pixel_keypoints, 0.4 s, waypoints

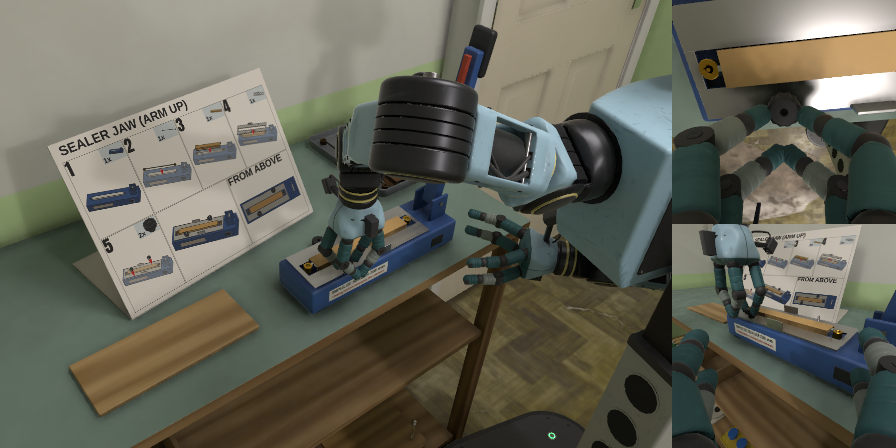R 234 37 1047, -98 -13 13, 18 -61 77, 112, tips 19 -66 131, 19 66 131, -19 66 131, -19 -66 131. L 28 67 1011, -4 79 61, 85 -30 44, 18, tips 18 17 130, 19 -17 130, -19 -5 130, -19 5 130. Base. Camera 757, 4 -79 -62

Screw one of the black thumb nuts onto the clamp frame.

R707546500t500500500i500500500m500500500r500500500 L518471499520556496507561504t500476488i500536478m500533475r500467475 B500500500
